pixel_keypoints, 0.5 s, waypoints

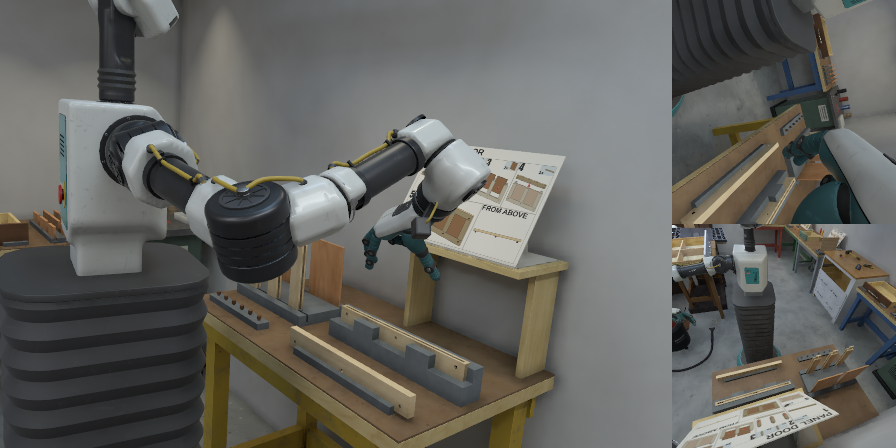R 112 73 951, 18 78 59, -86 -16 48, 96, tips 15 -12 123, 24 105 124, 6 106 125, -10 40 66, -21 39 60. Base. Camera 607, 8 -98 -19

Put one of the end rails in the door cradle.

R556478501t500500500i499500500r500500500l500500500 B537566663
